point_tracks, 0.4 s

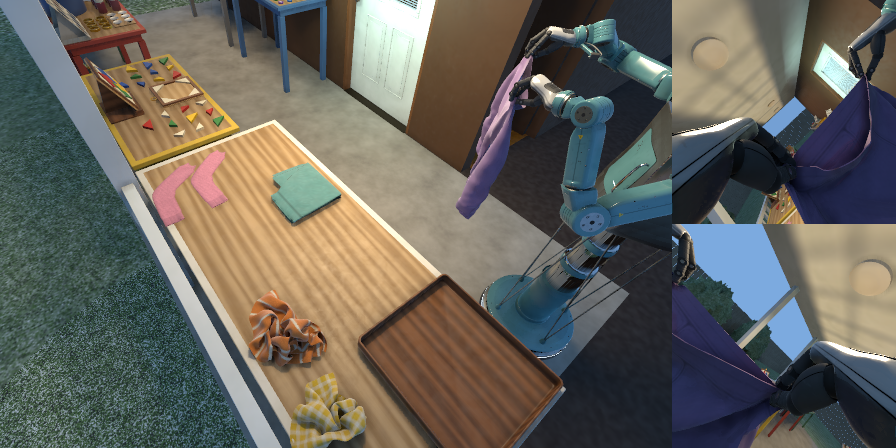R 677 -592 1219, -67 41 62, -73 -49 -47, 0, tips 15 39 125, 22 49 125, 3 47 126. L 532 -366 1026, -35 4 94, 35 93 9, 0, tips 16 -43 122, 21 -55 126, 5 -53 125. Base. Camera 1970, 4 -64 -77
0: (565.4, 27.9, 1.145)
1: (529.8, 55.9, 1.224)
2: (527.1, 51.8, 1.214)
3: (0.015, 0.039, 0.125)
4: (0.022, 0.049, 0.125)
5: (0.003, 0.047, 0.126)
10: (553.5, 81.5, 0.914)
11: (516.5, 102.0, 1.027)
12: (514.4, 95.5, 1.026)
13: (0.016, -0.043, 0.122)
14: (0.021, -0.055, 0.126)
15: (0.005, -0.053, 0.125)
base: (0.000, 0.000, 0.000)

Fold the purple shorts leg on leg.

0: (565.0, 28.0, 1.146)
1: (529.4, 56.0, 1.224)
2: (526.7, 51.9, 1.215)
3: (0.020, 0.079, 0.103)
4: (0.018, 0.023, 0.111)
5: (0.006, 0.034, 0.117)
10: (552.9, 81.4, 0.915)
11: (515.9, 102.1, 1.028)
12: (513.8, 95.5, 1.026)
13: (0.020, -0.074, 0.105)
14: (0.019, -0.029, 0.112)
15: (0.005, -0.043, 0.119)
base: (0.105, -0.067, 0.185)
